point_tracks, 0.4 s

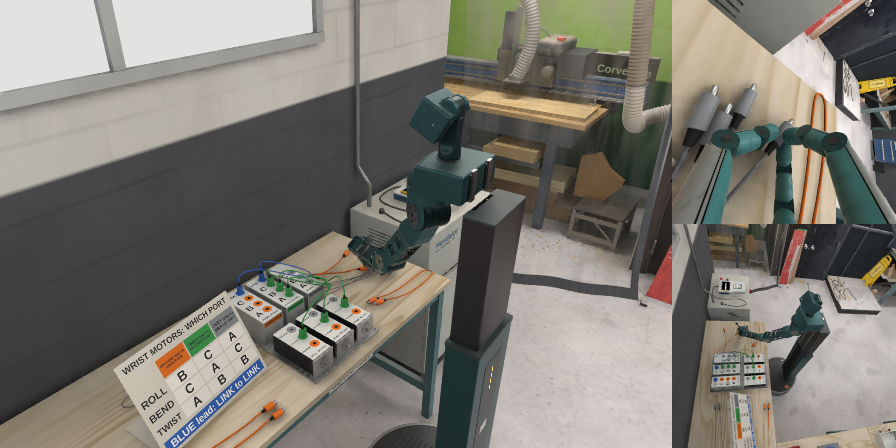R 229 184 2187, 78 42 46, 51 0 -86, 9, tips 0 -16 152, 6 4 149, -13 8 151. Base. Camera 1252, -2 -88 -48
0: (367.7, 255.1, 2.132)
1: (386.8, 266.0, 2.200)
2: (390.9, 266.5, 2.175)
3: (0.000, -0.016, 0.152)
4: (0.006, 0.004, 0.149)
5: (-0.013, 0.008, 0.151)
base: (0.000, 0.000, 0.000)

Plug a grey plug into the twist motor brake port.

0: (367.7, 254.3, 2.130)
1: (387.4, 265.3, 2.194)
2: (390.3, 265.6, 2.177)
3: (0.000, -0.011, 0.150)
4: (0.008, 0.004, 0.149)
5: (-0.006, 0.005, 0.148)
